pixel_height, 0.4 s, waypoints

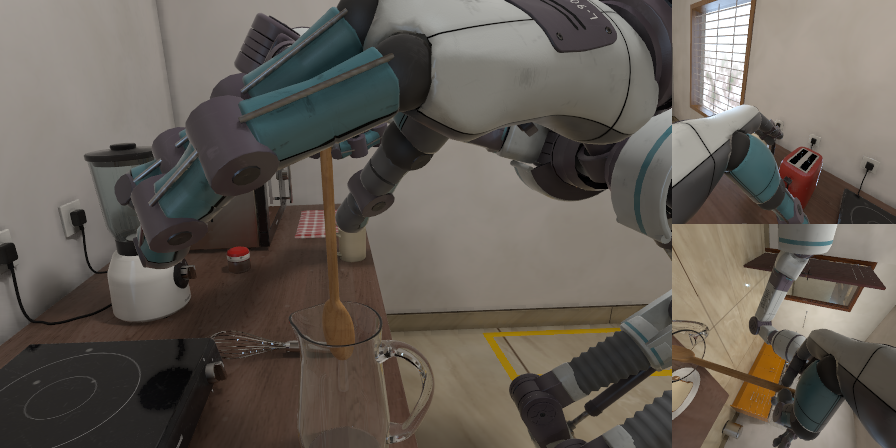R -10 57 424, -16 42 -90, 98 -1 -18, 0, tips 25 42 133, 27 68 136, 9 56 79. L -28 57 211, -72 64 27, 56 29 78, 119, tips 21 14 152, 30 -130 154, 6 -130 154. Camera 467, -1 31 95, 100 4 0

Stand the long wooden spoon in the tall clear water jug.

R323245306500500499500t500504499i501496498m500500500 L286205411t500500500i500500500m500500500
